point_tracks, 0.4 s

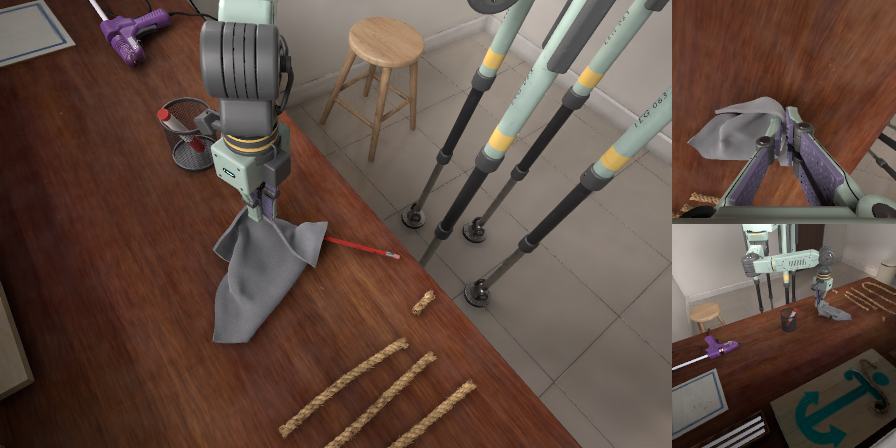R -113 -24 584, -10 53 84, 56 -67 49, 4. Camera 1312, 10 -53 -84
0: (252.0, 151.2, 0.483)
1: (252.7, 212.4, 0.578)
2: (263.4, 201.8, 0.590)

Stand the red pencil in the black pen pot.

0: (250.3, 127.5, 0.449)
1: (249.9, 197.7, 0.543)
2: (262.7, 186.0, 0.556)
